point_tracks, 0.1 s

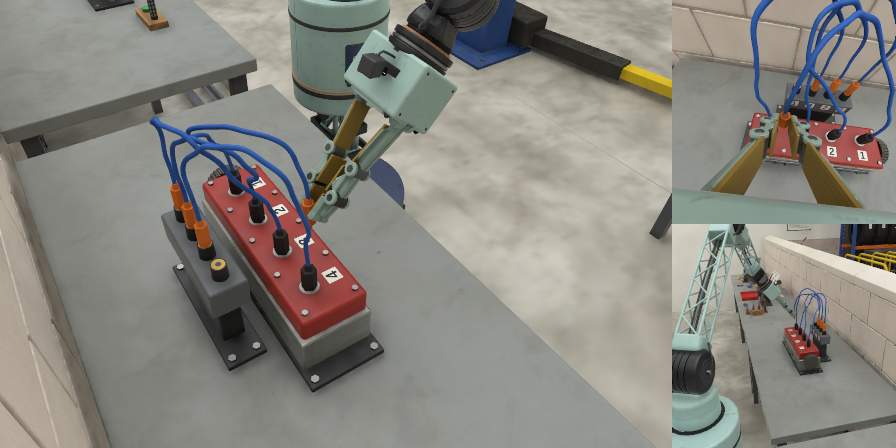R -25 -33 801, -55 78 30, -53 -60 60, 18. Camera 798, 0 -72 -70
0: (364.3, 131.7, 0.766)
1: (324.8, 208.0, 0.790)
2: (311.3, 192.9, 0.813)

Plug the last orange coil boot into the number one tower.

0: (331.2, 147.6, 0.751)
1: (288.0, 221.2, 0.777)
2: (281.2, 213.0, 0.789)
